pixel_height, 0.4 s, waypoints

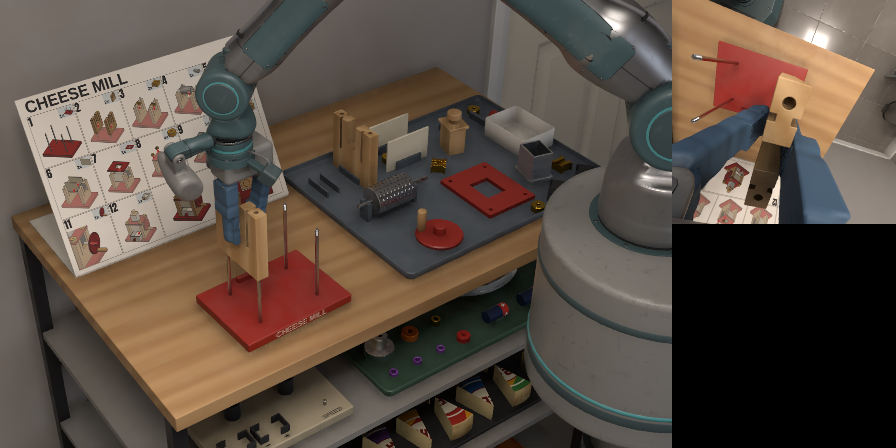R -143 995 1340, 0 100 0, -79 0 -61, 19. Base. Camera 1165, 0 59 81, 100 -1 0

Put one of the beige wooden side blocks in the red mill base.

R234237159501500500491 B500500500
